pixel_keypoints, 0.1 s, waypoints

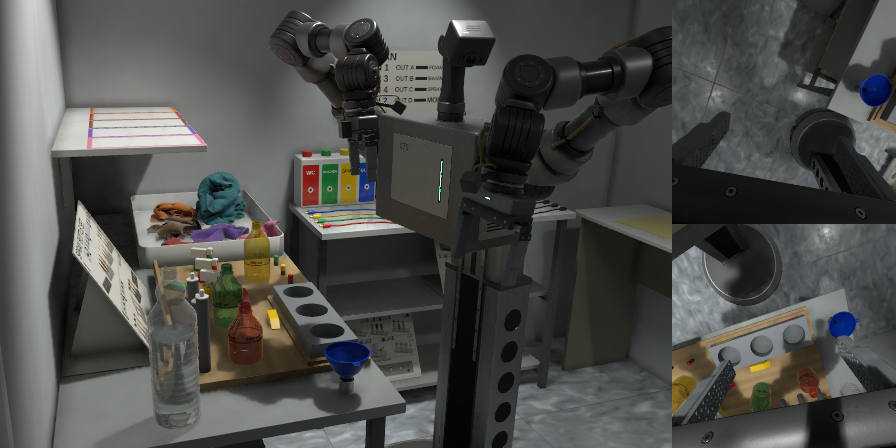R 58 -109 1402, 7 98 21, 25 19 -95, 110. L 230 63 1034, -18 95 24, -48 -30 82, 110. Base. Camera 695, 2 -96 -29

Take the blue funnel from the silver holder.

R520358500523438496529446492 L661454506612540503662586502
